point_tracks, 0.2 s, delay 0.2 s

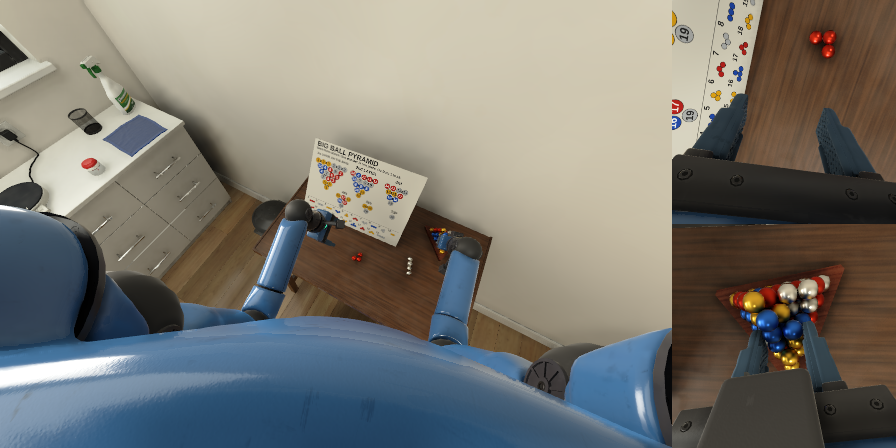R 414 69 923, 17 -2 98, 95 28 -16, 37. L -5 33 872, 44 29 85, -36 92 -13, 68. Base. Head 9 62. Camera 903, 0 -47 -88
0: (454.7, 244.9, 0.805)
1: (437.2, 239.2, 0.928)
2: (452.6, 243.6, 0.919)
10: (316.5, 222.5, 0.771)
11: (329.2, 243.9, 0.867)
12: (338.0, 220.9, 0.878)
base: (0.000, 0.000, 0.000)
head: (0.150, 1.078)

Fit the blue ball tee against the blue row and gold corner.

0: (454.8, 245.2, 0.805)
1: (435.3, 238.9, 0.929)
2: (454.7, 244.5, 0.917)
